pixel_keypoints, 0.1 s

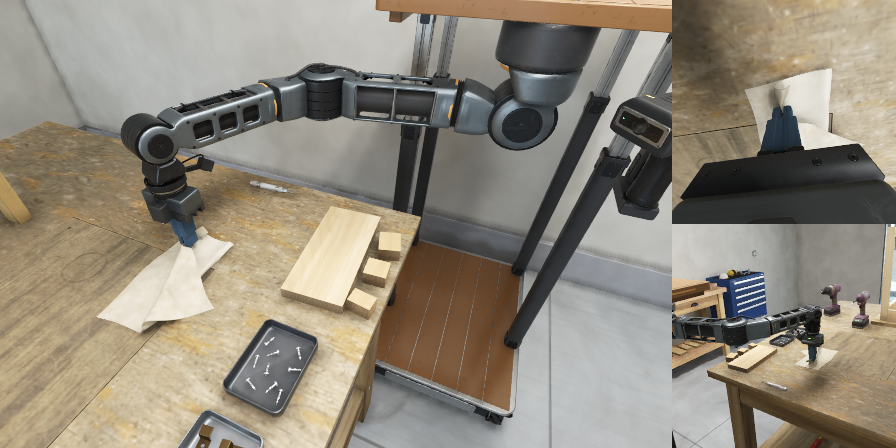R -303 30 741, 1 76 65, 92 25 -31, 2. Camera 538, -1 -76 -65

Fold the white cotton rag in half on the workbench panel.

R334450502349519501355522503
